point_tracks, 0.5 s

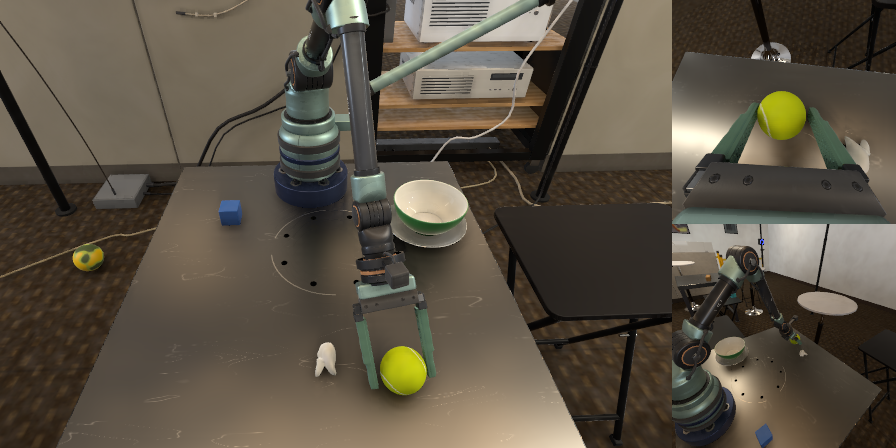R 94 214 586, 19 98 1, -98 19 -3, 72. Camera 570, 0 -77 -64
0: (385.1, 289.9, 0.585)
1: (431.8, 365.8, 0.587)
2: (369.2, 378.5, 0.584)

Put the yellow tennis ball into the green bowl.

0: (386.1, 288.0, 0.588)
1: (430.7, 363.9, 0.590)
2: (372.5, 375.7, 0.587)
